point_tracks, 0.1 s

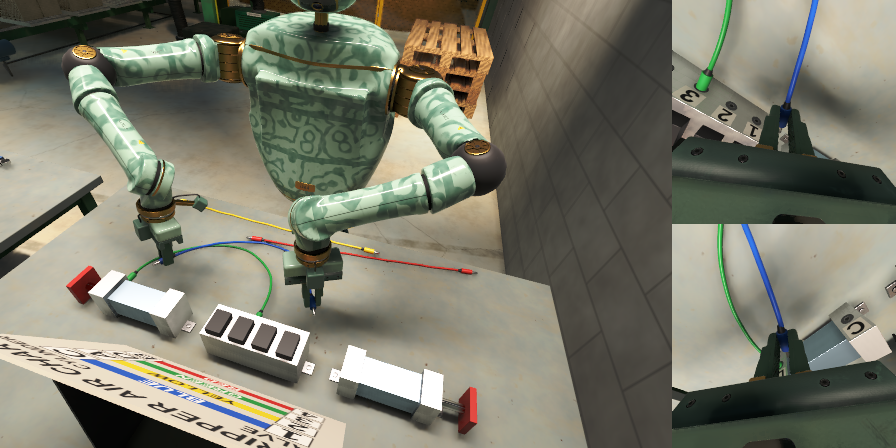R -386 75 753, -17 79 60, 67 53 -51, 13. L -50 160 698, -5 82 57, 98 -7 19, 13. Base. Camera 1532, 7 -73 -68
0: (157.2, 213.6, 0.681)
1: (162.2, 251.7, 0.761)
2: (168.1, 260.1, 0.744)
10: (311.7, 255.4, 0.629)
11: (318.9, 297.8, 0.701)
12: (303.6, 299.6, 0.695)
base: (0.000, 0.000, 0.000)

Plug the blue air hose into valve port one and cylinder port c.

0: (167.3, 221.3, 0.670)
1: (172.5, 261.8, 0.744)
2: (177.7, 266.4, 0.736)
10: (308.4, 260.1, 0.622)
11: (311.9, 303.5, 0.692)
12: (302.3, 303.5, 0.690)
